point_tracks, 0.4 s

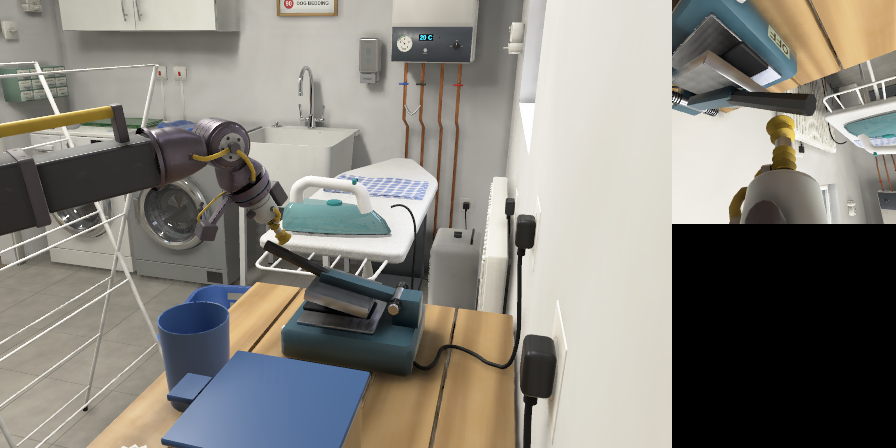R -83 25 891, 41 71 57, -76 -8 64, 40. Camera 467, 0 -95 -32
0: (245.2, 181.8, 0.823)
1: (296.4, 240.4, 0.872)
2: (269.9, 236.8, 0.911)

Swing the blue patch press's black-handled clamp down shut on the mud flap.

0: (241.5, 204.2, 0.840)
1: (290.3, 261.4, 0.890)
2: (264.2, 256.8, 0.928)
